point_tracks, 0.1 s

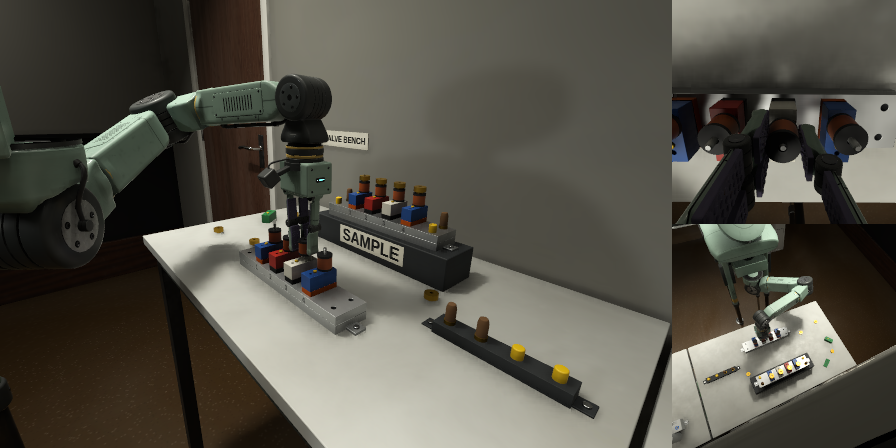R -54 32 609, -1 95 31, 65 25 -72, 24. Base. Camera 1175, 1 -95 -32
0: (304.3, 175.5, 0.571)
1: (298.3, 237.4, 0.624)
2: (312.6, 244.2, 0.593)
base: (0.000, 0.000, 0.000)

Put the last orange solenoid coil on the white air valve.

0: (304.6, 181.7, 0.575)
1: (300.4, 243.5, 0.624)
2: (311.0, 248.8, 0.600)
